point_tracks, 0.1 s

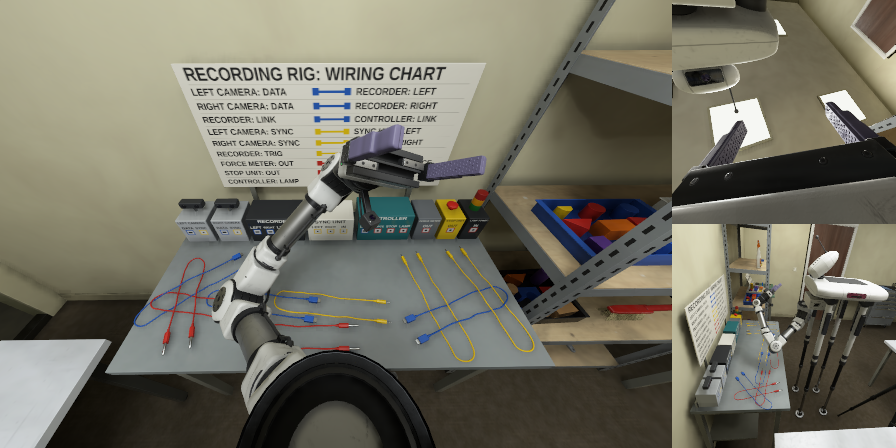R 105 -72 233, 43 11 -90, 90 9 43, 110. Base. Head 0 46. Camera 672, 0 -70 -72
0: (370.2, 167.3, 0.341)
1: (385.7, 137.4, 0.205)
2: (474.5, 166.3, 0.261)
base: (0.000, 0.000, 0.000)
head: (0.000, 0.798)

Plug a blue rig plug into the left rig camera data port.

0: (351.5, 165.6, 0.349)
1: (395.1, 112.9, 0.217)
2: (448.8, 165.4, 0.301)
head: (0.002, 0.798)
